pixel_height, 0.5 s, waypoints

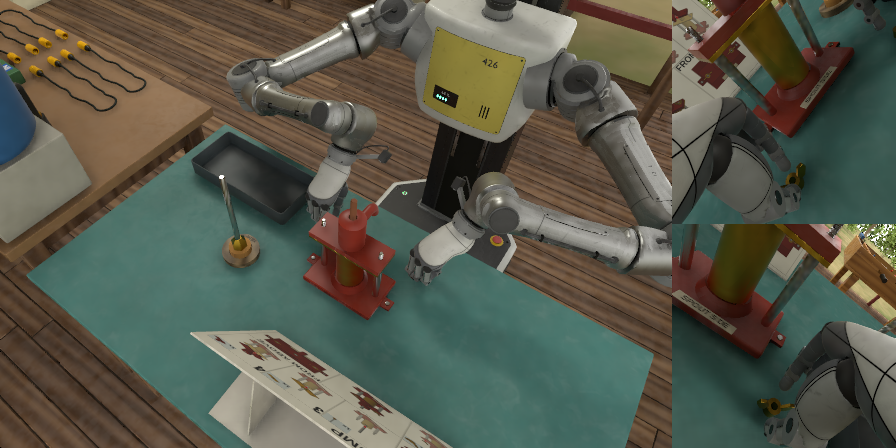R -6 853 677, 0 100 0, -60 0 -80, 19, tips 15 26 134, 16 76 135, 7 47 80, -11 43 71. L 196 854 532, 0 100 0, 87 0 49, 6, tips 16 -35 132, 17 -68 133, 7 -47 78, -11 -43 69. Base. Camera 878, 1 79 61, 100 -1 0

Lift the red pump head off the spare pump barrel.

R322188116500500500519t498488500i500512500m500499500r500500499 L439252115500500500531t496522502i499479503m500500502r500500501 B500500500
